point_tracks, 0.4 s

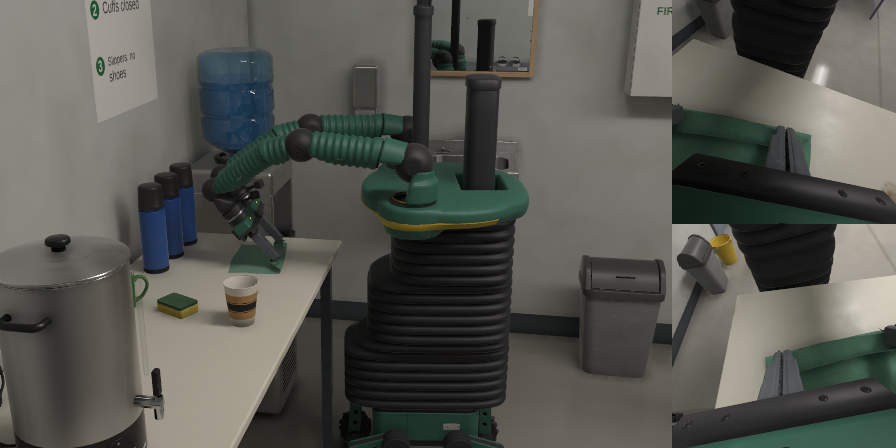R -185 41 2484, 65 73 23, -2 32 -95, 2. L -186 91 2336, 65 72 24, -2 33 -94, 2. Base. Camera 875, -1 -95 -32
0: (251.6, 208.4, 2.456)
1: (277.3, 234.7, 2.494)
2: (276.6, 237.1, 2.474)
10: (245.7, 224.2, 2.308)
11: (272.4, 254.6, 2.326)
12: (273.1, 251.9, 2.347)
base: (0.000, 0.000, 0.000)

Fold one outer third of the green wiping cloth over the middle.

0: (251.7, 208.7, 2.456)
1: (277.5, 234.9, 2.495)
2: (276.9, 237.3, 2.473)
10: (246.2, 224.3, 2.309)
11: (272.8, 254.8, 2.326)
12: (273.6, 251.9, 2.348)
